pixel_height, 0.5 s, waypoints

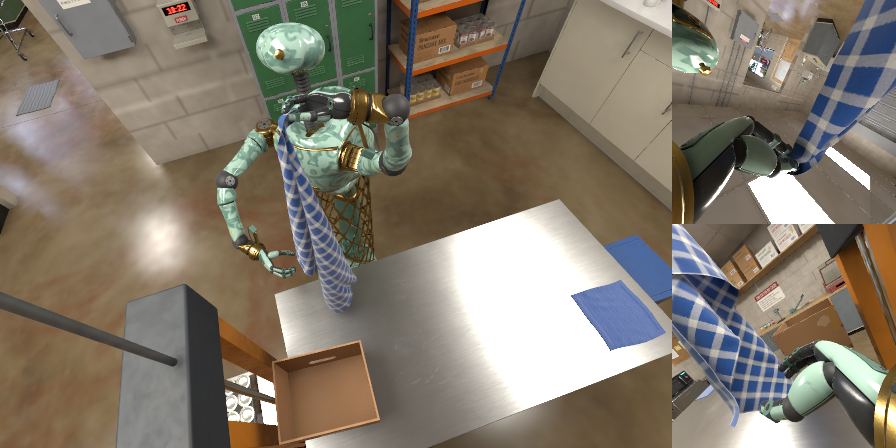R -255 947 488, 97 20 11, 11 0 -99, 44, tips 13 11 104, 18 67 105, 3 68 105. L -124 349 465, -70 -32 -64, 67 0 -74, 0, tips 13 -34 105, 19 -43 106, 3 -38 105. Camera 1122, -9 83 55, 99 11 0

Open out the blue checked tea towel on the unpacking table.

R291261175500500500501t500500500i500500500m500499500 L286114773t502477490i496516492m501507496
